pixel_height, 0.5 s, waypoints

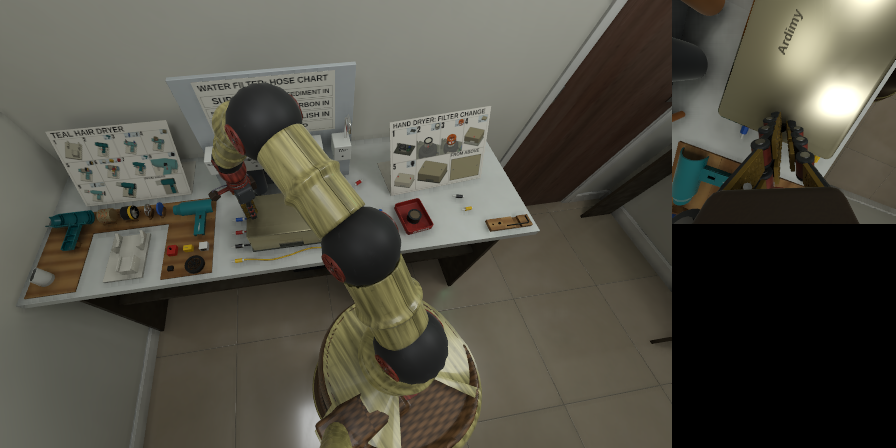R -295 866 559, 0 100 0, 58 0 -81, 6. Head -32 59. Camera 993, 1 86 51, 100 -1 0

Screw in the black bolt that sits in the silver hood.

R251212129500626500494
